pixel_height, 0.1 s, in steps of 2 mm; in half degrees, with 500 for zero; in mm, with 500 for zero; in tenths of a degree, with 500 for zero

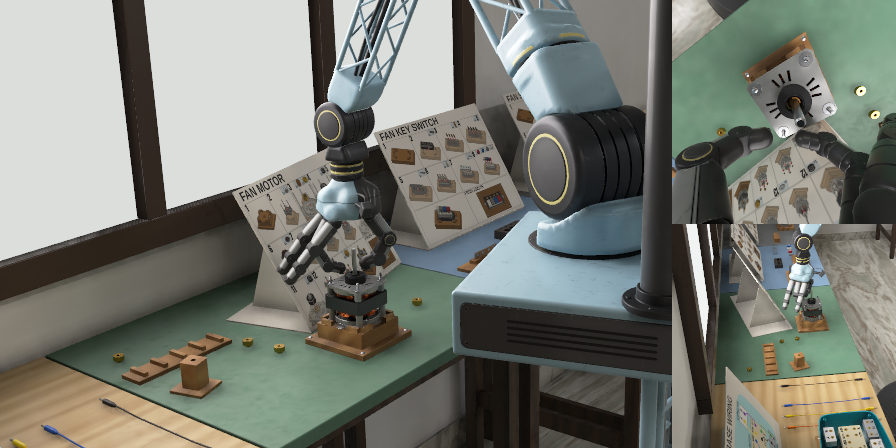R -2 604 1729, 0 100 0, -96 0 -27, 26, tips 0 -26 157, 30 125 157, 0 24 160, -30 124 158. Base. Camera 1524, -2 29 96, 100 6 0

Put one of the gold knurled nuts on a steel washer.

R352269460500500500499t500501500i500500500m500499500r500501499 B500500500
